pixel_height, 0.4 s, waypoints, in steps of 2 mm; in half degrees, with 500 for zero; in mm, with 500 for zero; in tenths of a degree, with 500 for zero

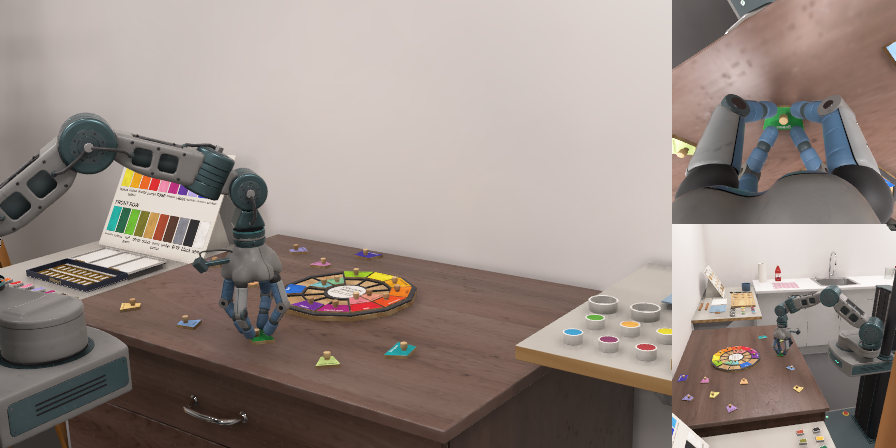R -179 629 1741, 0 100 0, 35 0 94, 32, tips 0 -26 157, 25 0 158, 0 25 158, -25 0 158. Base. Camera 1508, -1 25 97, 100 5 0

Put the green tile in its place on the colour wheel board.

R255327437500500500477t500508499i489500498m500488498r511500498 B500500500
